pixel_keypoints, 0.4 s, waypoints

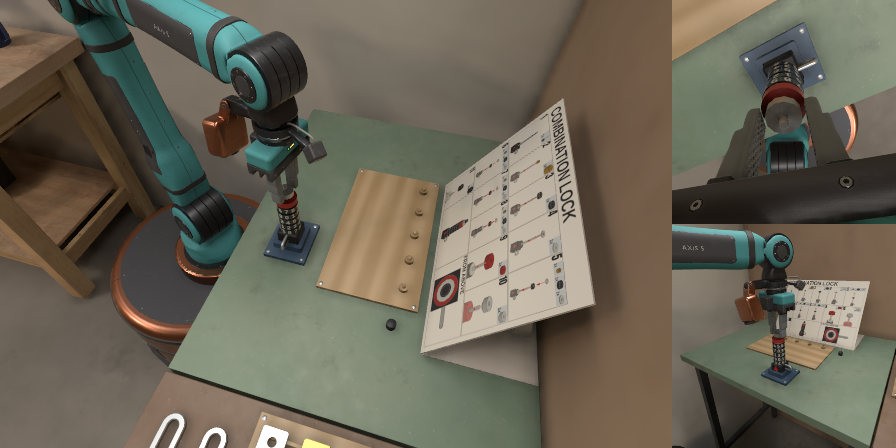R -92 -63 692, 0 63 78, -49 68 -55, 35. Camera 655, 0 -63 -78

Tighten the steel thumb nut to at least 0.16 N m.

R441365500450430503447464496
